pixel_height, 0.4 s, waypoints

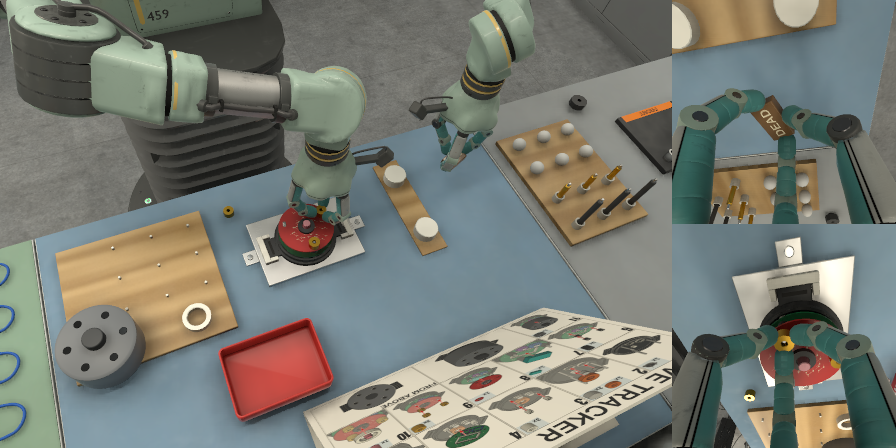R 30 659 419, 0 100 0, -27 0 -96, 13, tips 0 -15 146, 14 7 146, -11 7 145. L 255 640 538, 0 100 0, -70 1 72, 27, tips 0 7 146, 27 -12 148, -26 -11 148. Base. Camera 721, 7 86 51, 100 -8 0

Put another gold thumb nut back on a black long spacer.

R320208061500625500487t500508497i491494496m506495497 L450150080500500500485t500498499i479505493m521505492 B500500500
